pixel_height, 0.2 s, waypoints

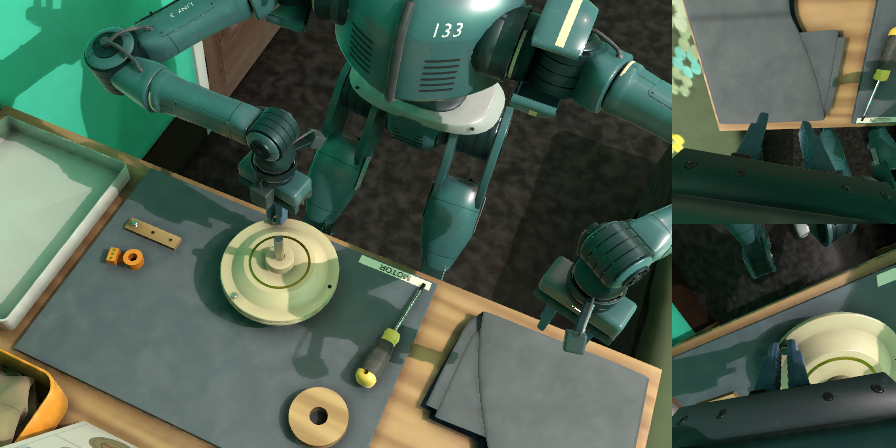R -60 1026 695, 0 100 1, 83 1 -56, 9. L 346 913 432, 0 100 0, -77 0 64, 40. Base. Camera 1104, 3 83 55, 100 -4 0

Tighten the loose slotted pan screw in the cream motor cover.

R276214077500531500515 B500500500
